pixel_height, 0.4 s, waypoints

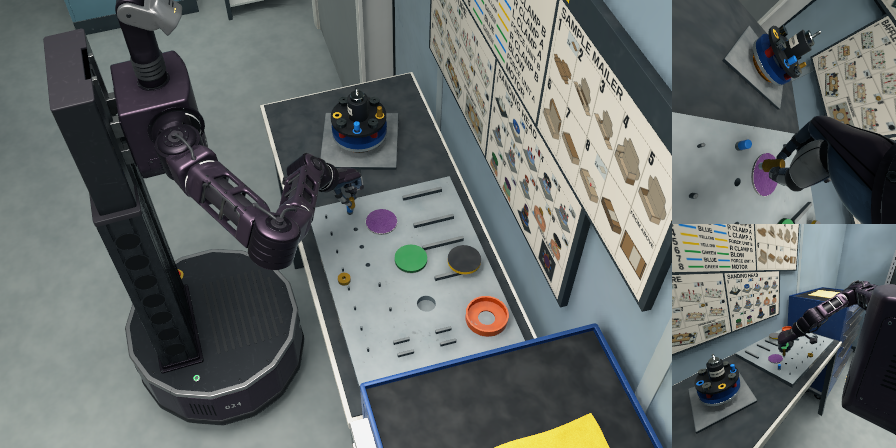R -63 1467 1242, 30 94 -16, 50 -1 86, 3, tips 13 28 105, 13 50 105, 6 37 54, -9 35 48, -18 35 44. Base. Camera 1577, -5 78 62, 100 7 0

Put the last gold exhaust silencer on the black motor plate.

R334141158500474500498t502508498i501492498m500500500r500500500l500500500 B500500500
